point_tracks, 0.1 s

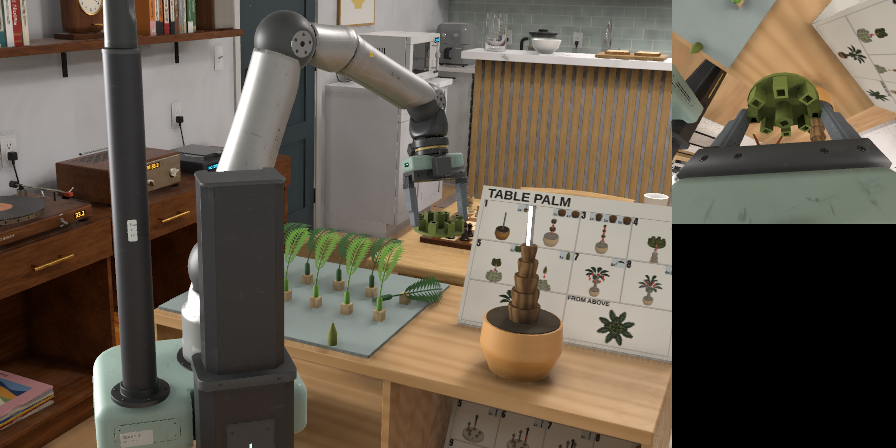R 198 -12 1607, 11 99 -3, 93 -9 36, 94. Base. Camera 686, 2 -96 -28
0: (431.1, 155.1, 1.611)
1: (411.7, 219.7, 1.586)
2: (464.0, 214.4, 1.627)
base: (0.000, 0.000, 0.000)

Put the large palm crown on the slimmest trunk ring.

0: (456.0, 146.0, 1.587)
1: (437.9, 210.9, 1.565)
2: (487.0, 206.8, 1.599)
